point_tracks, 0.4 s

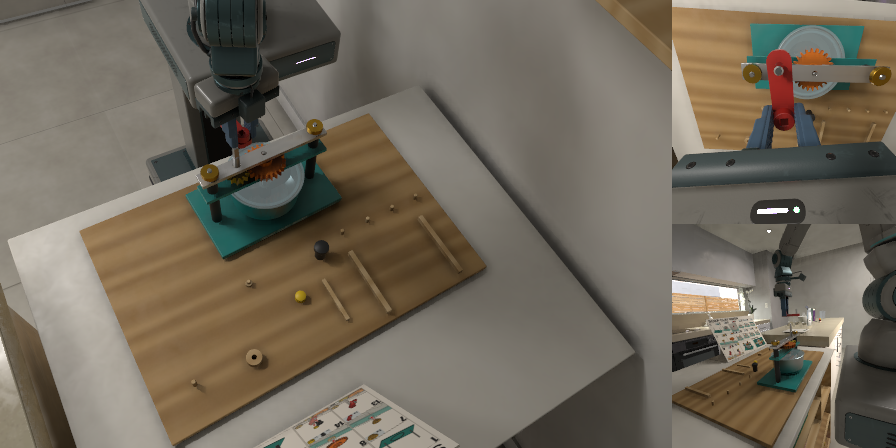R -148 -140 841, -11 49 86, 77 -51 39, 23. Base. Camera 954, 11 -49 -87
0: (236.1, 77.1, 0.737)
1: (228.4, 139.3, 0.832)
2: (251.6, 127.0, 0.849)
base: (0.000, 0.000, 0.000)

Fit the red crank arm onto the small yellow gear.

0: (228.0, 77.2, 0.767)
1: (227.1, 133.6, 0.867)
2: (238.4, 128.8, 0.874)
